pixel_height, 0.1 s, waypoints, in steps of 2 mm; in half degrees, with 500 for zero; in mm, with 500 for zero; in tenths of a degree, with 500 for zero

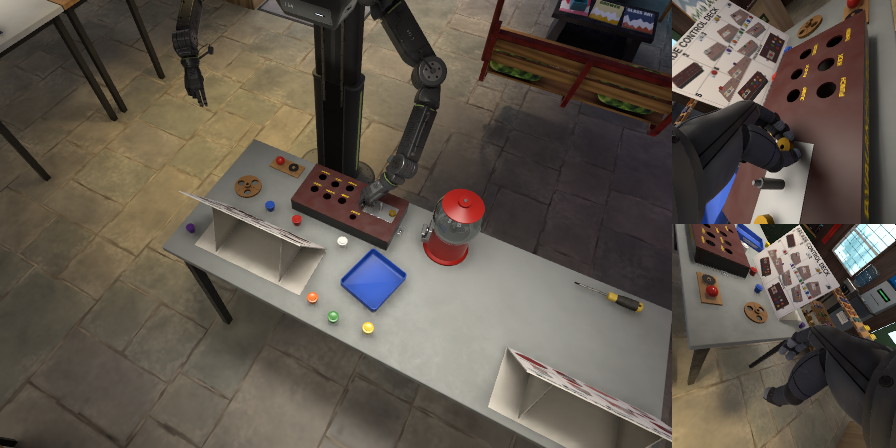R -490 1077 1238, 0 100 0, 21 0 -98, 50, tips 13 8 104, 20 71 106, 5 71 105, -8 34 56, -18 33 50. L 120 1216 863, 0 100 0, 96 0 28, 14, tips 17 -26 104, 20 -50 104, 6 -55 105, -8 -35 47, -18 -34 43. Base. Camera 2090, 0 84 54, 100 0 0

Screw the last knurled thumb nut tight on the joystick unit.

R203097506500500500501t500499501i500500500m500500501r500500500l500500500 L369202438499517502486t491490496i499501499m499509497r501502501l501501501 B500500500
